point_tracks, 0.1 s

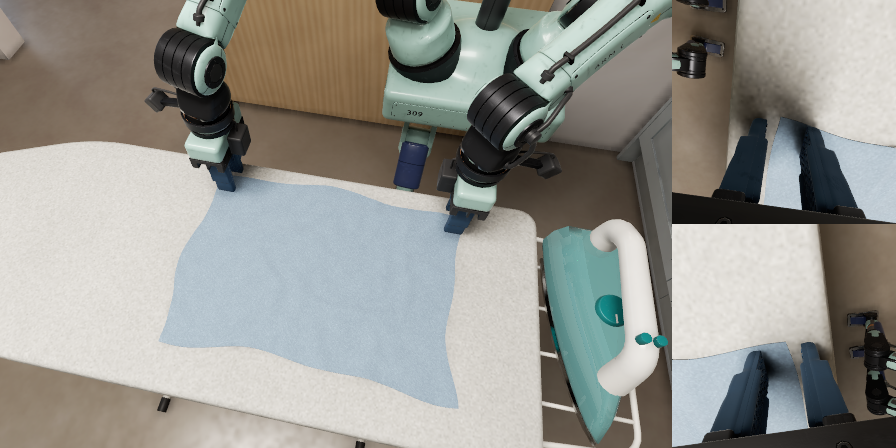R -175 -81 703, -1 50 87, 21 -85 49, 29. L 187 -12 667, -1 50 87, -21 85 -49, 29. Camera 1467, 1 -49 -87
0: (211.3, 122.8, 0.599)
1: (223.8, 185.8, 0.691)
2: (233.6, 162.3, 0.715)
10: (477.6, 168.6, 0.562)
11: (453.6, 228.6, 0.655)
12: (455.8, 202.3, 0.679)

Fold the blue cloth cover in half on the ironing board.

0: (210.2, 126.7, 0.599)
1: (225.1, 185.1, 0.696)
2: (232.0, 168.2, 0.712)
10: (476.5, 172.8, 0.563)
11: (453.3, 227.6, 0.659)
12: (454.9, 208.7, 0.676)
